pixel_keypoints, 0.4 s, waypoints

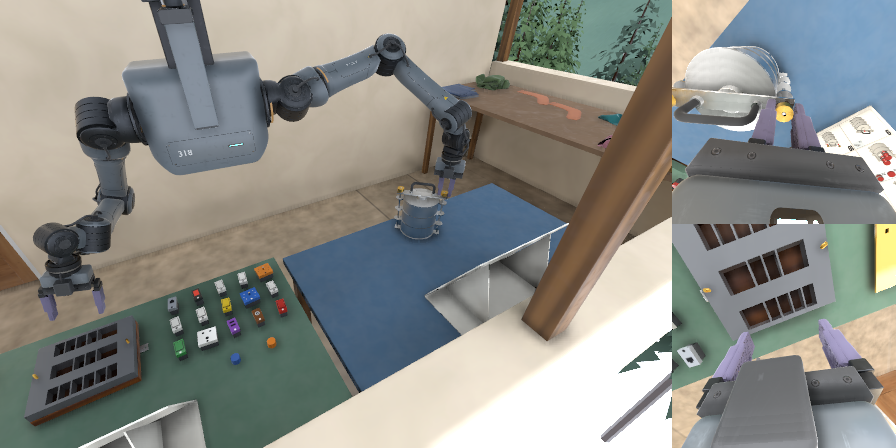R -676 226 868, -8 91 41, -93 7 -35, 94. L 397 -118 1210, 3 80 60, 94 19 -29, 24. Base. Camera 835, -3 -80 -60

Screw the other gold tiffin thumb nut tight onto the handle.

R231569500 L613406501608453500605449502 B500500500
